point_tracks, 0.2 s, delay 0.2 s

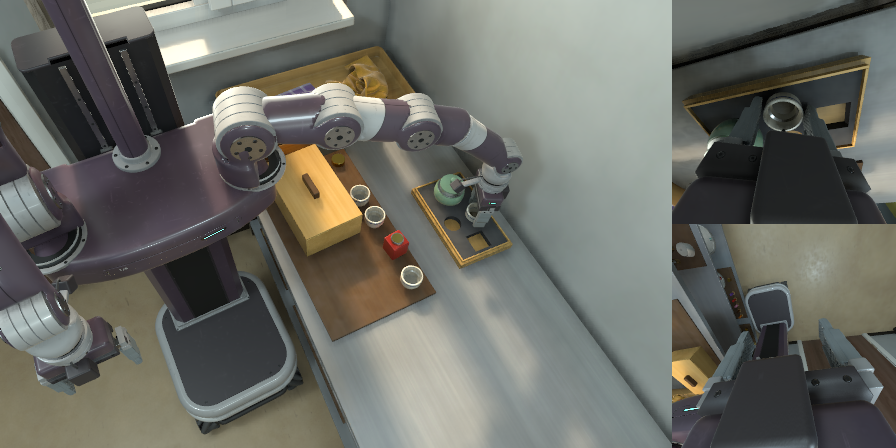R -368 228 784, -3 53 85, -88 38 -27, 94. L 366 -32 1290, -3 53 85, 0 85 -53, 61. Base. Camera 1107, 3 -53 -85
0: (68.8, 343.1, 0.682)
1: (137.1, 351.6, 0.799)
2: (63.9, 384.8, 0.769)
10: (489.8, 183.0, 1.188)
11: (478.8, 223.8, 1.269)
12: (474.0, 197.8, 1.312)
base: (0.000, 0.000, 0.000)

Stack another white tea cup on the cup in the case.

0: (68.8, 343.1, 0.682)
1: (137.2, 351.5, 0.799)
2: (64.1, 384.8, 0.769)
10: (490.1, 182.0, 1.185)
11: (479.3, 224.2, 1.263)
12: (474.1, 195.9, 1.310)
